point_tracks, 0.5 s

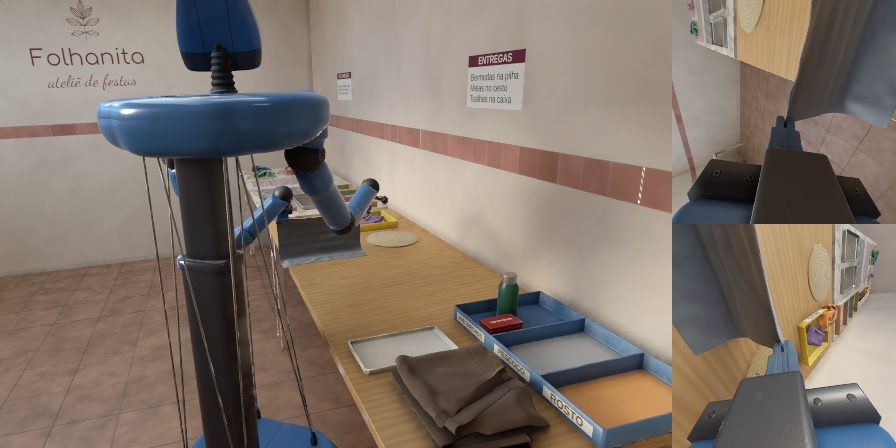R 96 -50 2117, -19 43 88, -21 -89 40, 2. L -243 -15 2032, -18 43 88, 19 90 -40, 2. Base. Camera 720, -4 -96 -28
0: (363.1, 198.8, 2.011)
1: (357.3, 213.9, 2.112)
2: (356.2, 209.5, 2.121)
10: (280.2, 206.6, 1.926)
11: (278.4, 221.9, 2.027)
12: (277.7, 217.3, 2.036)
base: (0.000, 0.000, 0.000)

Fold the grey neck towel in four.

0: (360.6, 204.4, 2.047)
1: (355.2, 219.2, 2.148)
2: (354.2, 215.3, 2.156)
10: (279.4, 212.5, 1.961)
11: (277.8, 227.2, 2.063)
12: (277.1, 223.1, 2.071)
